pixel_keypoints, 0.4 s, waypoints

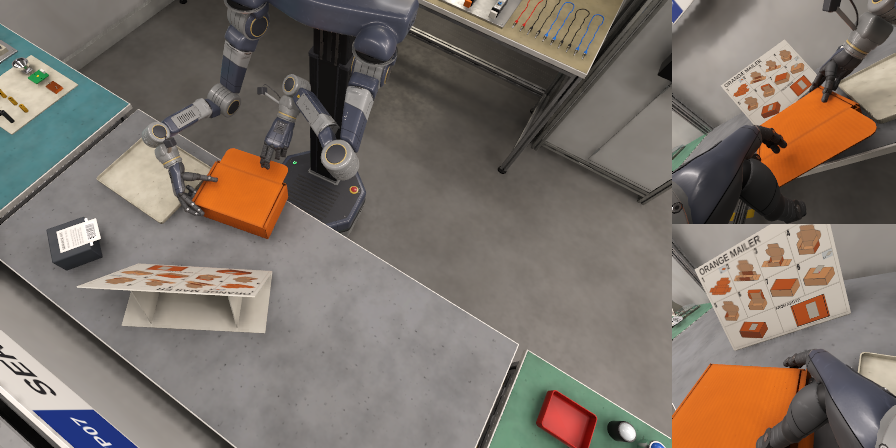R -416 -90 1242, 79 38 48, -31 93 -21, 96, tips 17 -12 123, 24 106 124, 7 106 126, -10 41 66, -21 39 59. L -216 -226 1284, -23 58 78, 30 -72 62, 78, tips 15 -1 124, 24 -93 125, 6 -93 125, -10 -40 67, -21 -39 59. Base. Camera 1183, 5 -43 -90

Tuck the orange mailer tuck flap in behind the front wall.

R334433503378433503364482502t496500500i500500499m500500500r500499500l500500501 L415338515419369511408393517t500500500m500499500r500500499l500500500 B500500500
